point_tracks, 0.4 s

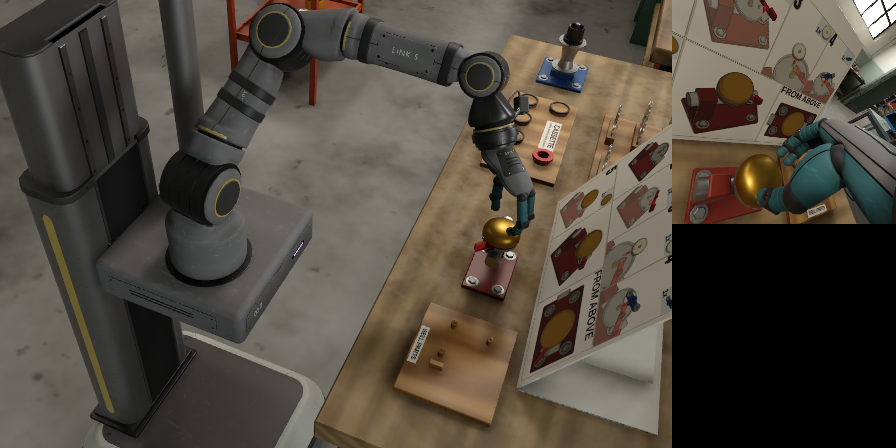R 258 -12 1074, -5 71 70, 43 65 -63, 39, tips 13 13 105, 18 65 105, 4 65 105. Base. Camera 855, 4 -72 -70
0: (523.6, 153.2, 0.990)
1: (494.1, 202.5, 1.093)
2: (516.6, 227.6, 1.055)
3: (0.013, 0.013, 0.105)
4: (0.018, 0.065, 0.105)
5: (0.004, 0.065, 0.105)
base: (0.000, 0.000, 0.000)

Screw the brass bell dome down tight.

0: (522.4, 154.1, 0.992)
1: (484.1, 214.1, 1.077)
2: (523.9, 217.7, 1.075)
5: (0.004, 0.066, 0.105)
